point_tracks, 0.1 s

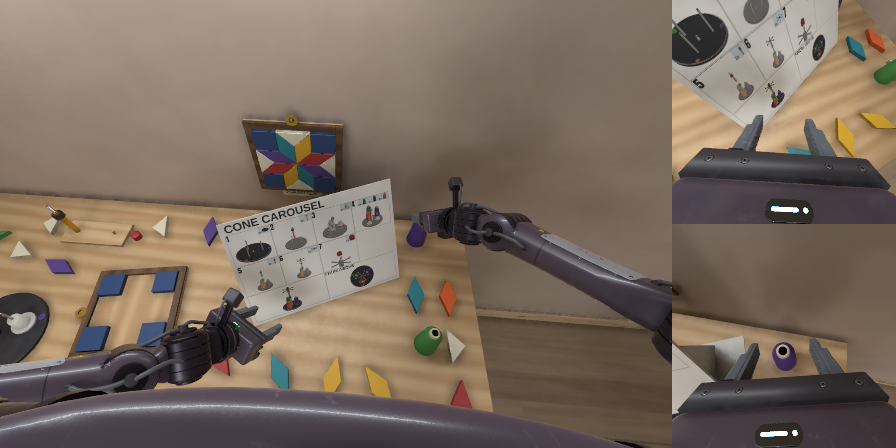R 252 -24 849, -13 -13 98, 98 -15 11, 72. L -155 208 673, 36 3 93, 82 48 -33, 59. Base. Camera 831, 0 -57 -82
0: (449.2, 219.5, 0.731)
1: (411.5, 216.6, 0.844)
2: (443.5, 211.6, 0.854)
10: (224.9, 336.5, 0.561)
11: (277.0, 330.1, 0.660)
12: (249.9, 309.0, 0.686)
base: (0.000, 0.000, 0.000)

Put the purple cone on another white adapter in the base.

0: (449.1, 221.3, 0.735)
1: (411.8, 217.9, 0.848)
2: (443.8, 213.0, 0.857)
10: (224.7, 336.7, 0.561)
11: (276.9, 330.3, 0.660)
12: (249.8, 309.1, 0.686)
